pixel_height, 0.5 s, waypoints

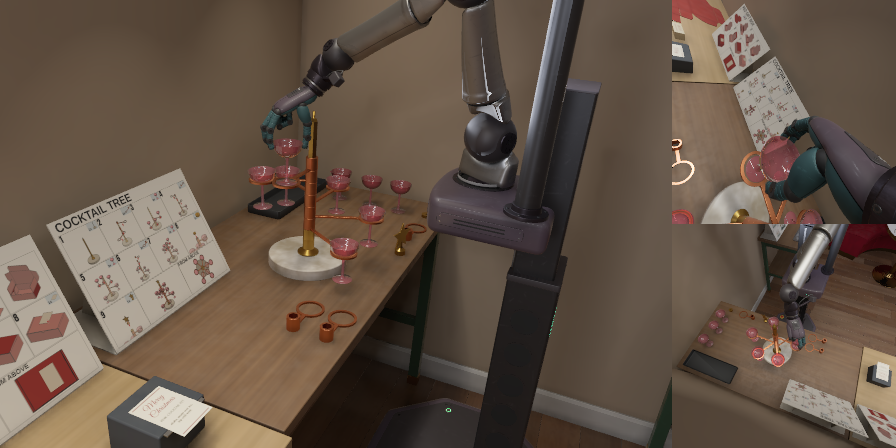R -91 398 1358, -1 100 -1, -97 -2 -25, 66, tips 15 7 124, 24 88 125, 6 88 125, -10 43 56, -22 42 51. Base. Camera 775, 2 41 91, 100 -6 0

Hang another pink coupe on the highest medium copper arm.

R287150358500500500485t500512500i500496500m500493499r500499500l501500500 B500500500
